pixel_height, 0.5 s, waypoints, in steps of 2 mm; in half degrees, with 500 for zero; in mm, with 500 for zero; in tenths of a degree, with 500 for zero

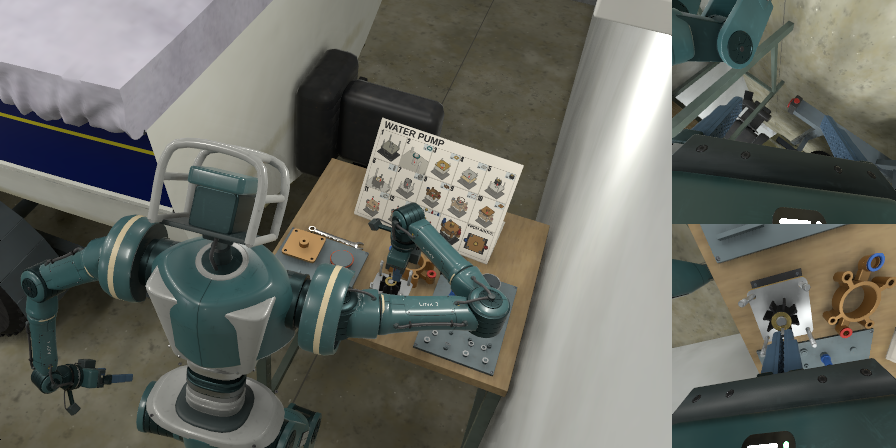R 236 1348 1113, 0 100 0, 38 0 93, 4. L -522 1726 1025, 61 64 46, -79 46 41, 110. Base. Camera 2283, 4 72 69, 100 -6 0

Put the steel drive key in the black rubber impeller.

R395276463500500500496 L114374278 B500500500
